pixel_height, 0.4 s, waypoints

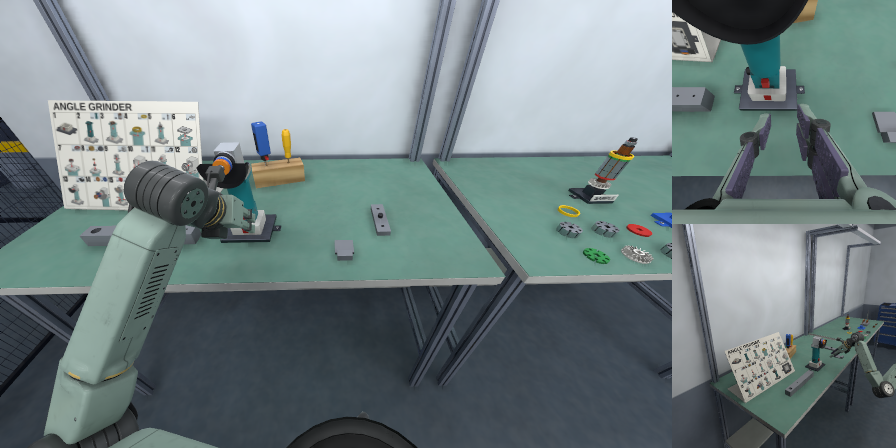R -220 352 440, -1 74 67, 100 -1 2, 33. Base. Head 9 39. Camera 481, 0 63 78, 100 0 0

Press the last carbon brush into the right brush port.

R240222129500500500500 B541425500
